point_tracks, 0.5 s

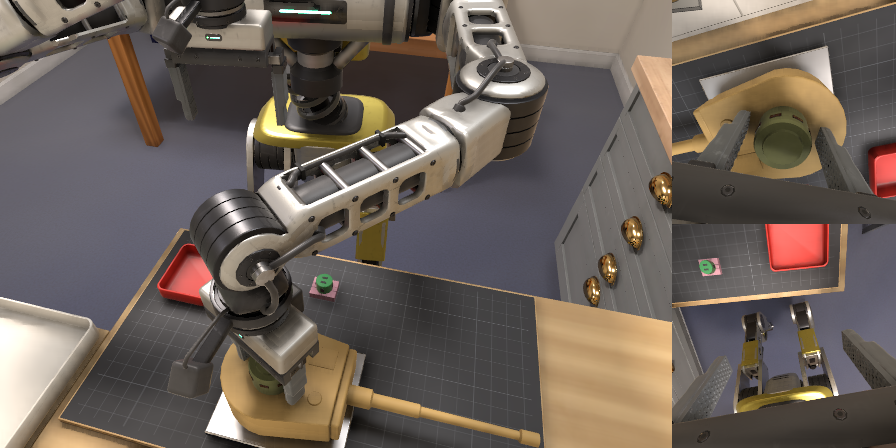R -130 -146 585, 0 70 72, -99 -8 8, 110. L -72 158 492, 0 70 71, -75 -47 46, 66. Base. Camera 555, 0 -70 -72
0: (216.7, 15.0, 0.499)
1: (283.8, 113.1, 0.580)
2: (185.8, 107.3, 0.591)
10: (254.6, 305.2, 0.406)
11: (243.0, 344.5, 0.512)
12: (297.0, 393.5, 0.472)
base: (0.000, 0.000, 0.000)

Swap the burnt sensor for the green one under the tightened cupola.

0: (216.8, 15.1, 0.499)
1: (283.8, 113.2, 0.580)
2: (185.9, 107.4, 0.591)
10: (255.0, 304.9, 0.406)
11: (251.9, 350.9, 0.506)
12: (288.5, 384.4, 0.479)
